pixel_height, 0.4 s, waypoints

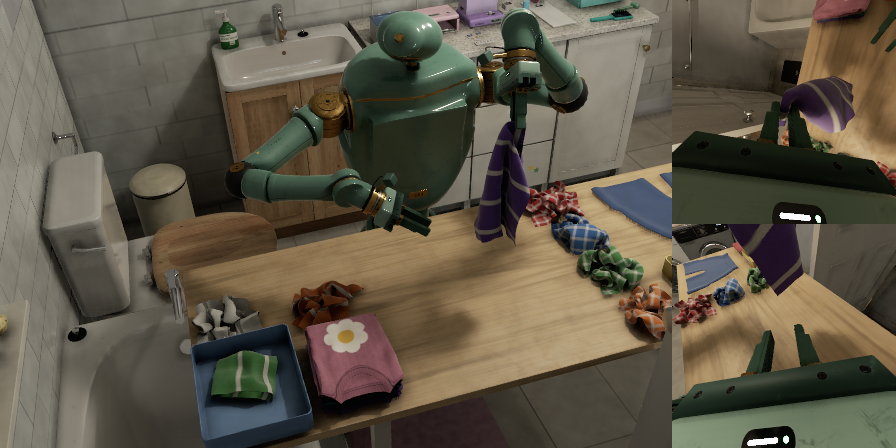R 139 1040 1300, 87 46 -20, -17 -11 -98, 30. L 332 766 1285, -9 73 -67, -18 65 74, 13. Base. Camera 1243, -4 62 79, 100 7 0

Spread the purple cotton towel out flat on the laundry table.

R427224201499501490500 L519107515492499500496 B500500500
